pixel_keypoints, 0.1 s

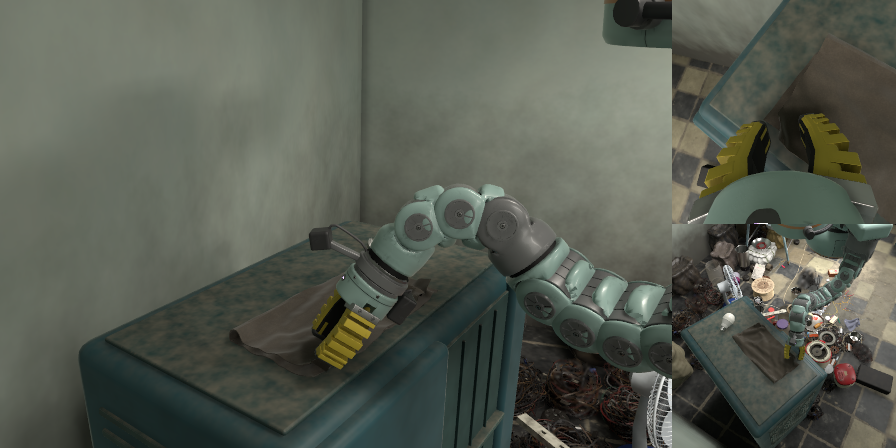R -9 145 741, -58 79 22, -11 -34 93, 34. Camera 427, 0 -94 -34

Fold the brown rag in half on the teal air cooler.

R543574502491704503486672497
